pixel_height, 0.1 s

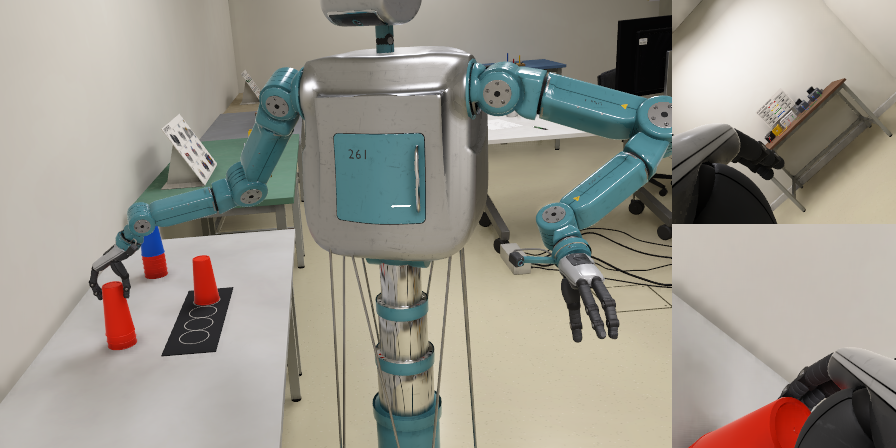R -635 682 1673, 0 100 0, -99 0 10, 52, tips 15 10 124, 21 77 125, 4 77 126. L 367 534 1005, 3 87 -50, -6 50 86, 96, tips 15 12 123, 21 -106 124, 4 -106 125. Base. Camera 826, -2 30 95, 100 7 0

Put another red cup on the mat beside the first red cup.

R109283173500500500485t500504500i500496500m500498500 L589332293 B500500500
